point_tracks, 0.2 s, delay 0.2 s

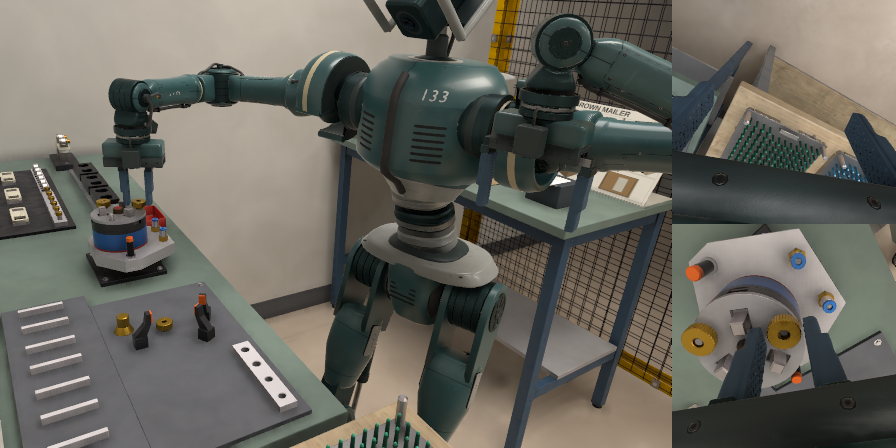R -406 -52 1113, -7 92 38, 99 0 17, 32. L 249 -21 713, -6 92 38, 76 29 -58, 110. Base. Camera 536, 6 -92 -38
0: (132.7, 140.3, 1.068)
1: (123.7, 197.6, 1.109)
2: (150.3, 197.8, 1.117)
10: (543.7, 116.0, 0.667)
11: (575.0, 221.5, 0.675)
12: (479.1, 194.4, 0.750)
base: (0.000, 0.000, 0.000)

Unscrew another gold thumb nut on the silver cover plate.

0: (133.0, 140.1, 1.069)
1: (132.2, 197.6, 1.111)
2: (142.6, 197.3, 1.117)
10: (544.0, 116.1, 0.667)
11: (575.2, 221.6, 0.675)
12: (479.3, 194.5, 0.750)
